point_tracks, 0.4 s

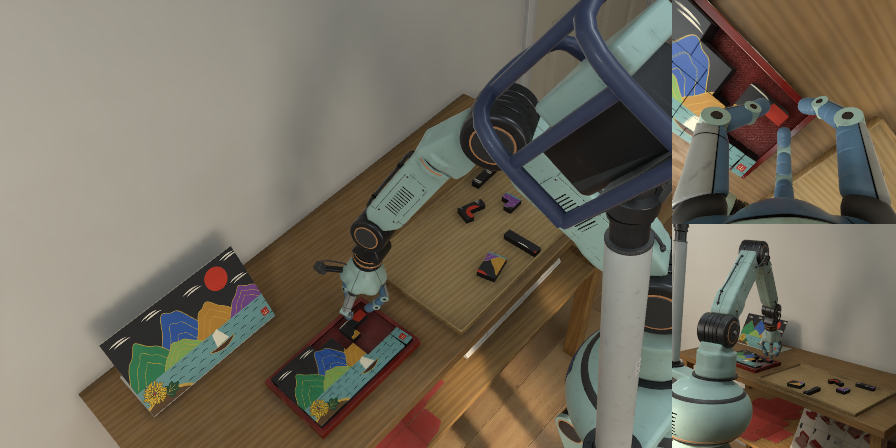R 43 174 1442, -12 68 73, 51 -58 63, 38, tips 0 -27 146, 24 14 147, -23 14 147. Base. Camera 1221, -13 -68 -73
0: (363.6, 269.3, 1.355)
1: (348.1, 313.5, 1.424)
2: (361.6, 295.6, 1.460)
3: (0.000, -0.027, 0.146)
4: (0.024, 0.014, 0.147)
5: (-0.023, 0.014, 0.147)
base: (0.000, 0.000, 0.000)

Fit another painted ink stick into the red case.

0: (363.3, 274.1, 1.361)
1: (347.5, 317.8, 1.430)
2: (360.9, 299.8, 1.466)
3: (0.000, -0.026, 0.146)
